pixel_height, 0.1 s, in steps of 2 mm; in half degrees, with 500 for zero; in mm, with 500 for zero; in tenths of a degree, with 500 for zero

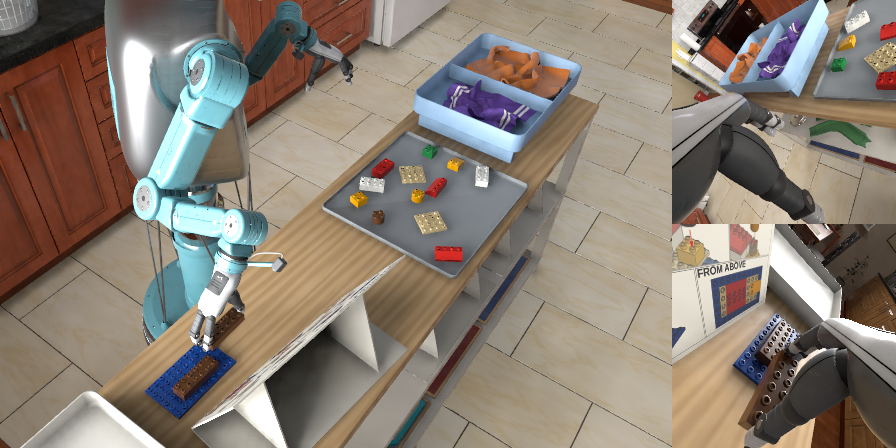R -201 1070 773, -1 100 0, -59 0 -81, 93, tips 14 -11 123, 21 98 127, 5 96 125. L 6 965 1508, 0 100 0, -94 0 -33, 96, tips 15 12 123, 21 -106 124, 4 -106 125. Base. Camera 1915, 2 71 71, 100 -3 0

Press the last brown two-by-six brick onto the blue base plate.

R195341423499500500485t501512503i499496501m499493500 L327083475500500500500 B500500500
